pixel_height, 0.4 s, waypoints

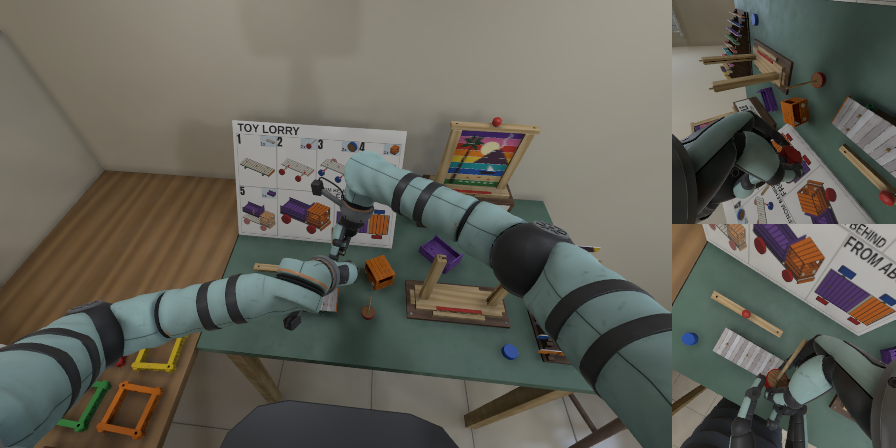R -8 550 354, -37 58 -73, 15 81 57, 15, tips 13 20 105, 12 57 105, 5 38 53. L -8 551 342, -27 67 70, -96 -25 -13, 15, tips 13 -19 105, 13 -58 105, 6 -37 62. Base. Head 6 49. Camera 685, 0 77 64, 100 0 0

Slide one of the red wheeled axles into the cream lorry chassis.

R332260135500500500485t501515497i502486496 L332265134500500500485t501485497i502514496m500500494 B500500500 E501500
